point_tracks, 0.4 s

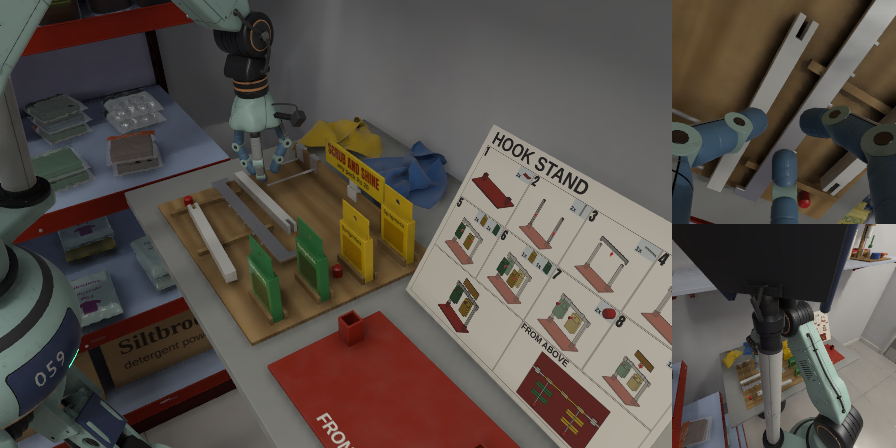R -135 -102 1118, 6 84 55, -85 33 -41, 25, tips 0 -21 147, 18 10 147, -18 11 147. Base. Camera 672, -4 -82 -58
0: (253.6, 107.6, 1.052)
1: (273.2, 164.8, 1.127)
2: (251.2, 171.9, 1.109)
3: (0.000, -0.021, 0.147)
4: (0.018, 0.010, 0.147)
5: (-0.018, 0.011, 0.147)
base: (0.000, 0.000, 0.000)

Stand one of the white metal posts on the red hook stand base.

0: (254.2, 128.2, 1.104)
1: (278.0, 178.5, 1.188)
2: (245.1, 189.8, 1.158)
3: (0.000, -0.034, 0.147)
4: (0.029, 0.017, 0.147)
5: (-0.029, 0.017, 0.146)
